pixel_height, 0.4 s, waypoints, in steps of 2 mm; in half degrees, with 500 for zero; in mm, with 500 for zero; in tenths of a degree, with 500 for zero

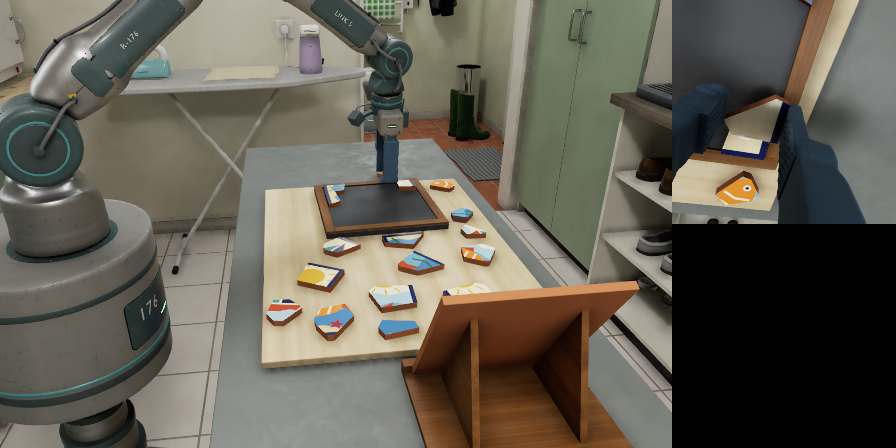R 97 432 1163, -1 99 13, -13 -13 98, 46. Base. Camera 1355, -1 44 90, 100 2 0

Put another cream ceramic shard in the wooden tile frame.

R384173455500499500494 B500500500
